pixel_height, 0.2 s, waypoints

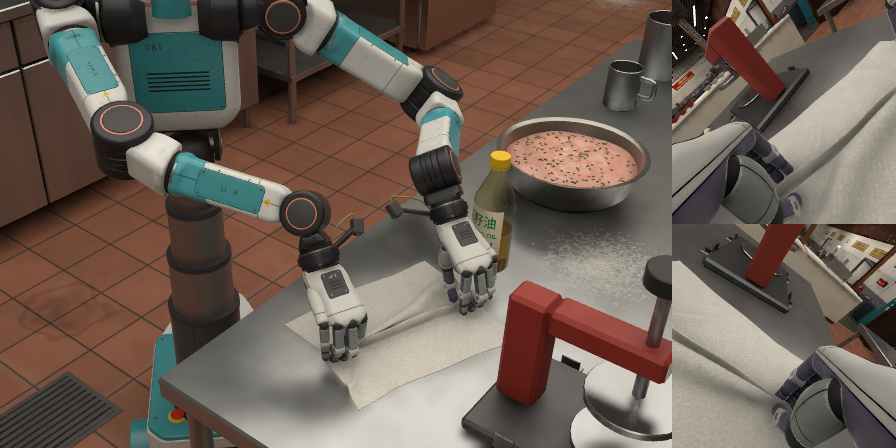R 22 901 1022, 0 100 0, 47 0 -88, 0, tips 16 44 118, 21 59 122, 4 60 121, -12 58 119, -28 60 108. L 212 898 1135, 3 100 -6, -47 7 88, 21, tips 15 -30 122, 21 -66 123, 4 -66 123, -12 -66 120, -28 -69 108. Camera 914, 0 55 84, 100 -1 0

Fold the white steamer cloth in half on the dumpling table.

R345348008501500501499t500505498i500494499m500500500r500500500l500500500 L459298020500500500504t500504501i500500500m500500500r500500500l500500500
